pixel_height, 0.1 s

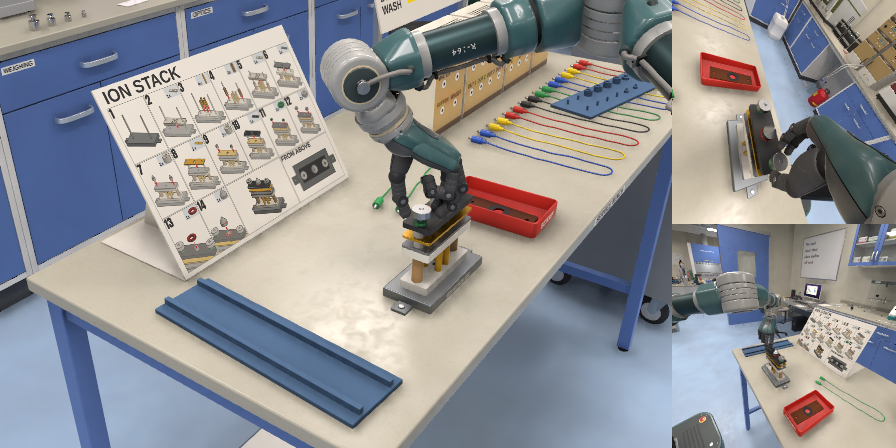R 116 489 893, -2 100 0, 97 2 23, 31, tips 15 24 125, 24 70 125, 6 70 125, -10 40 66, -22 40 59. Base. Camera 636, 0 50 87, 100 0 0

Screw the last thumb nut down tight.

R422205147501439500499t500500500i500500500m500500500r500500499l500500500 B500500500
